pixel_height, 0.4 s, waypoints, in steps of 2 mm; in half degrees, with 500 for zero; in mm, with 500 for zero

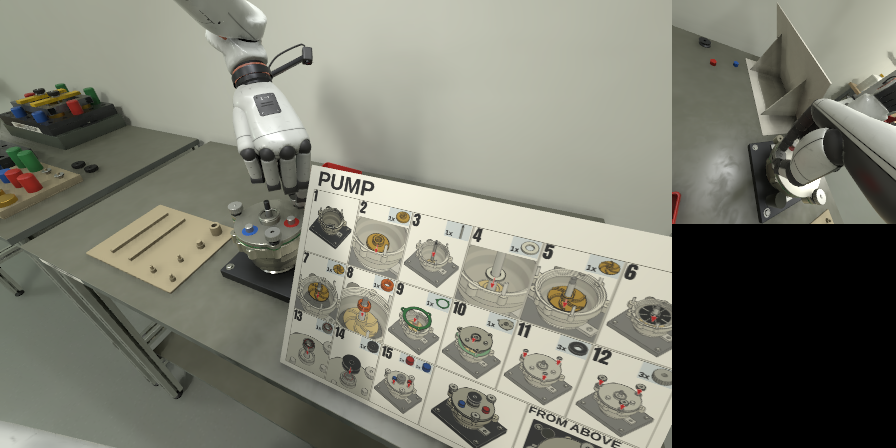R -90 317 483, 1 100 0, 41 0 -91, 5, tips 22 48 176, 22 84 178, 9 64 89, -15 61 79, -31 59 72. Camera 1321, -3 63 78, 100 5 0

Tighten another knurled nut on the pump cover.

R295194500500554501495t502512497i502486496m500500500r500500500l501500500
